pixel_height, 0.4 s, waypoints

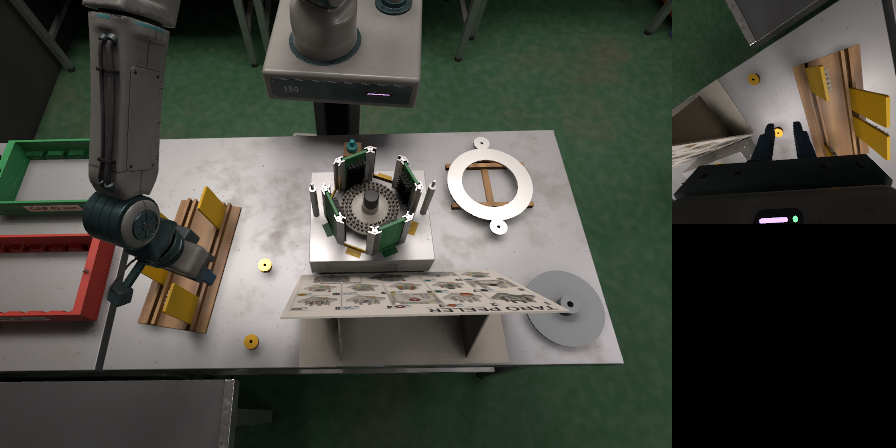R -259 676 224, 13 99 -2, -92 13 37, 26. Base. Camera 848, -2 90 43, 100 3 0

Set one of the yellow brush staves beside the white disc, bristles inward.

R156292149496478498500 B500500500
